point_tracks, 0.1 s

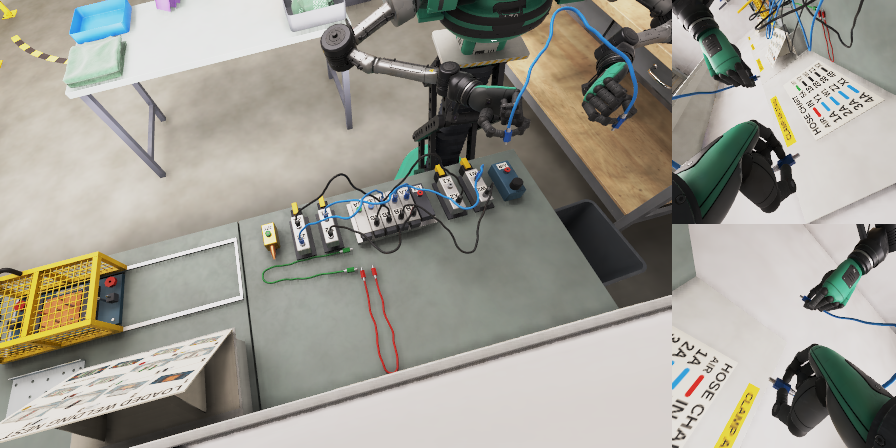R 379 -192 702, -3 87 -49, 98 -7 -17, 2, tips 19 34 106, 18 58 107, 6 45 62, -10 43 55, -22 42 50. L 622 -221 698, 27 88 -40, 96 -26 6, 3, tips 19 -34 106, 18 -57 108, 7 -45 63, -10 -43 56, -22 -42 51. Base. Camera 992, -9 -45 -89
0: (496.3, 98.1, 0.761)
1: (503.0, 135.8, 0.704)
2: (514.0, 134.7, 0.700)
3: (0.019, 0.034, 0.106)
4: (0.018, 0.058, 0.107)
5: (0.006, 0.045, 0.062)
6: (-0.010, 0.043, 0.055)
7: (-0.022, 0.042, 0.050)
10: (588.7, 82.9, 0.746)
11: (625.5, 120.3, 0.699)
12: (616.0, 122.9, 0.698)
13: (0.019, -0.034, 0.106)
14: (0.018, -0.057, 0.108)
15: (0.007, -0.045, 0.063)
16: (-0.010, -0.043, 0.056)
17: (-0.022, -0.042, 0.051)
base: (0.000, 0.000, 0.000)

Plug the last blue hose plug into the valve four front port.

0: (483.0, 100.5, 0.766)
1: (496.9, 135.9, 0.702)
2: (506.3, 134.4, 0.701)
3: (0.020, 0.049, 0.098)
4: (0.021, 0.044, 0.099)
5: (0.006, 0.045, 0.063)
6: (-0.010, 0.042, 0.056)
10: (590.3, 84.3, 0.751)
11: (623.1, 121.0, 0.695)
12: (613.7, 122.6, 0.695)
13: (0.020, -0.048, 0.099)
14: (0.021, -0.044, 0.099)
